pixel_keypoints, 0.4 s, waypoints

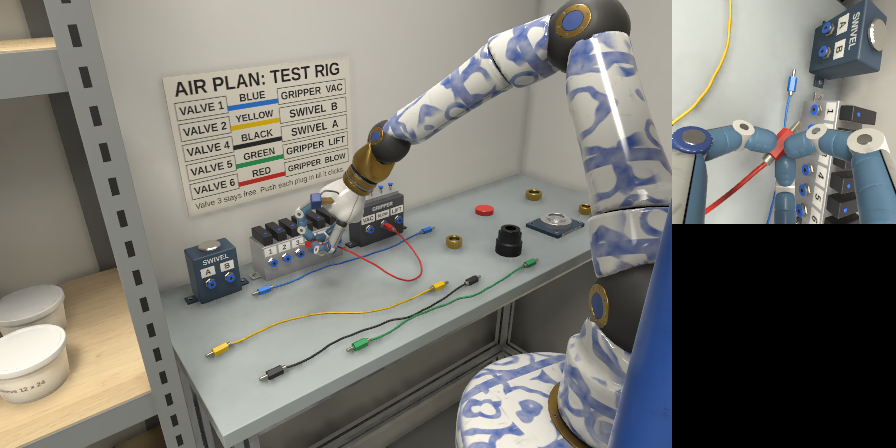R -48 37 926, -55 71 43, -25 -64 73, 10, tips 0 -16 132, 8 5 130, -12 8 133. Base. Camera 532, -5 -91 -41

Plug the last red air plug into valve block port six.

R530441509498503540500493532t500504497i499499499m506495495 B500500500
